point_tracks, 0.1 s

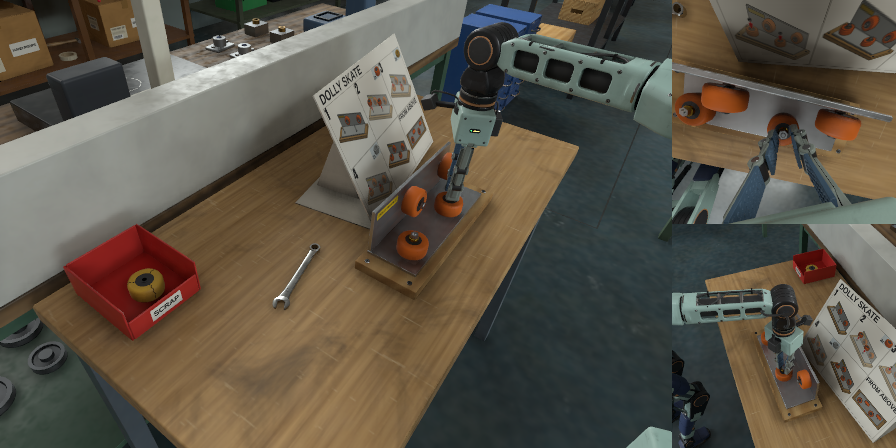R 239 -76 907, -5 76 65, 12 -64 76, 22. Camera 615, 5 -76 -65
0: (466.7, 133.2, 0.829)
1: (453.3, 191.7, 0.891)
2: (451.7, 180.0, 0.923)

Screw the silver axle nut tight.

0: (466.2, 133.3, 0.829)
1: (457.9, 191.5, 0.892)
2: (447.1, 180.0, 0.922)
